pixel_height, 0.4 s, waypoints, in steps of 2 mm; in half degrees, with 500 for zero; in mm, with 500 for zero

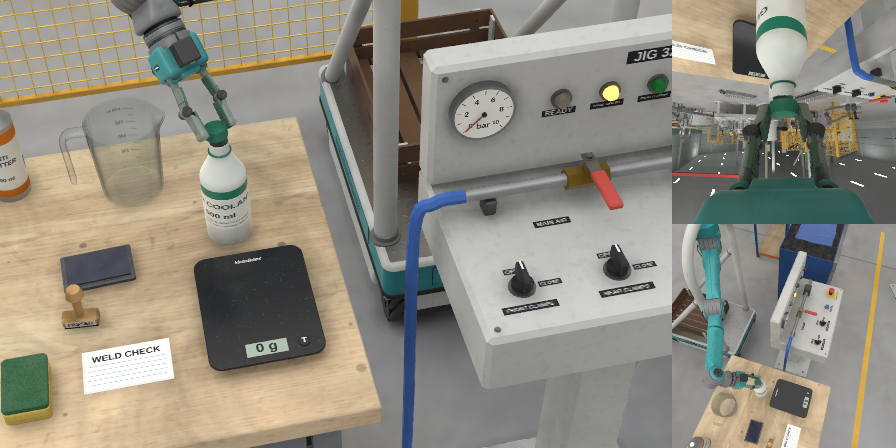R -208 1060 1273, 45 69 -57, 79 0 62, 34. Camera 2175, -2 71 71, 100 3 0

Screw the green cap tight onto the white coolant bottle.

R214129553492500495490
